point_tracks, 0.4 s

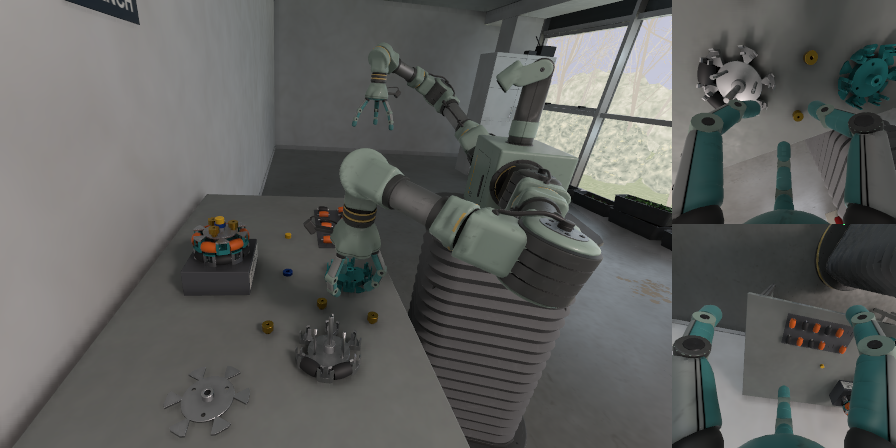R 149 -398 1276, -7 91 41, -20 39 -90, 142, tips 0 -82 147, 71 41 147, -71 41 147. L 28 117 661, -9 84 54, -31 -54 78, 62, tips 0 39 147, 34 -19 147, -33 -19 147. Base. Camera 513, 7 -91 -41
0: (376.3, 90.2, 1.227)
1: (374.4, 120.6, 1.349)
2: (370.5, 125.2, 1.204)
3: (0.000, -0.082, 0.147)
4: (0.071, 0.041, 0.147)
5: (-0.071, 0.041, 0.147)
10: (355.5, 231.9, 0.597)
11: (341.9, 267.0, 0.693)
12: (355.6, 293.9, 0.629)
13: (0.000, 0.039, 0.147)
14: (0.034, -0.019, 0.147)
15: (-0.033, -0.019, 0.147)
base: (0.000, 0.000, 0.000)

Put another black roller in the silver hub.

10: (354.5, 208.1, 0.722)
11: (344.1, 241.9, 0.816)
12: (354.2, 261.8, 0.749)
14: (0.034, -0.020, 0.147)
